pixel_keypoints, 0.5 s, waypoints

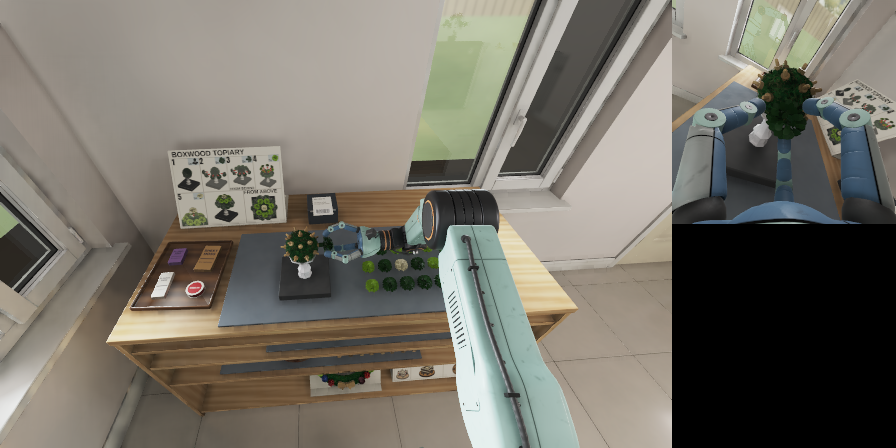R -22 62 798, -100 8 -3, -8 -67 74, 50, tips 0 -32 147, 28 17 147, -29 17 147. Base. Head -20 42. Camera 1526, 0 -74 -67

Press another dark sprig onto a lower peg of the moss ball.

R543518494505544500502522493t500500500i500500500m502499500 B500500500 E501500
